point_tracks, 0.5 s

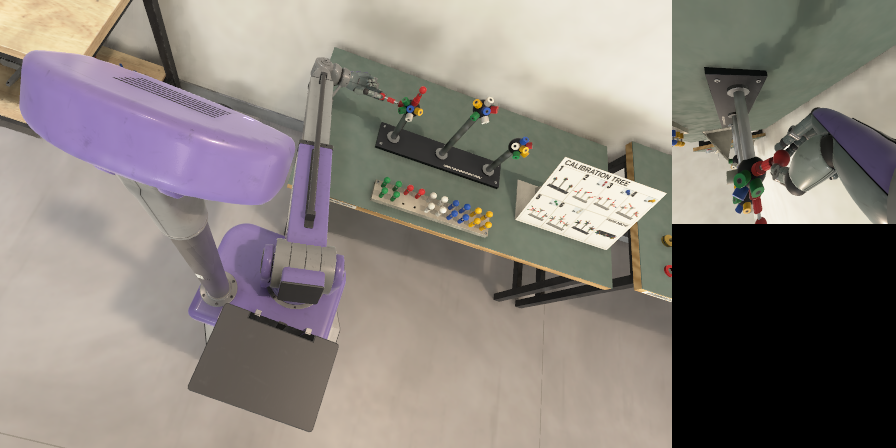R 162 -462 1349, 86 46 -22, 38 -30 88, 16, tips 14 31 122, 23 61 123, 5 63 123, -8 29 64, -17 31 56. Base. Camera 1960, 20 -33 -92
0: (350.8, 83.2, 1.375)
1: (378.3, 95.5, 1.333)
2: (381.0, 95.6, 1.364)
3: (0.014, 0.031, 0.122)
4: (0.023, 0.061, 0.123)
5: (0.005, 0.063, 0.123)
6: (-0.008, 0.029, 0.064)
7: (-0.017, 0.031, 0.056)
base: (0.000, 0.000, 0.000)

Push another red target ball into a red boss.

0: (353.2, 84.3, 1.373)
1: (381.4, 96.7, 1.337)
2: (382.9, 96.7, 1.356)
3: (0.018, 0.062, 0.107)
4: (0.020, 0.042, 0.117)
5: (0.005, 0.047, 0.116)
6: (-0.008, 0.029, 0.063)
7: (-0.016, 0.031, 0.058)
